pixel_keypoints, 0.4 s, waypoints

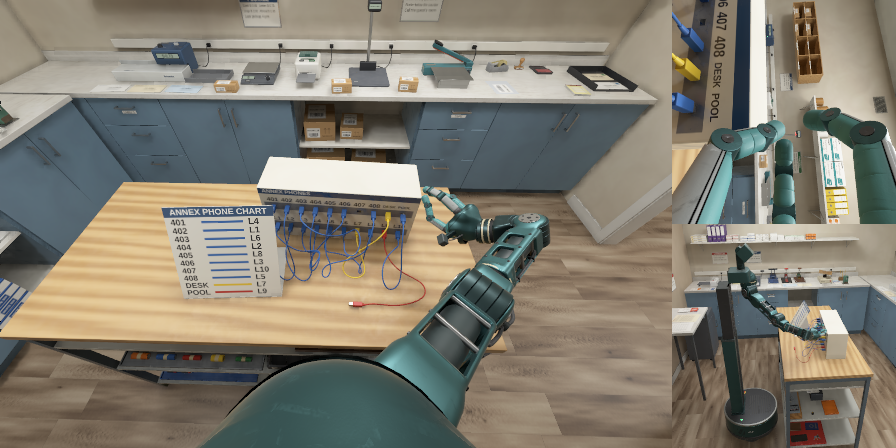R 253 -75 716, -59 -63 50, 45 -77 -44, 19, tips 0 -8 152, 26 15 153, -14 8 152. Base. Head 0 50. Camera 771, 0 -64 -77

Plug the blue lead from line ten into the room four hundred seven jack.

R633488486590466513596443504t500500500i500500500m500500500 B500500500
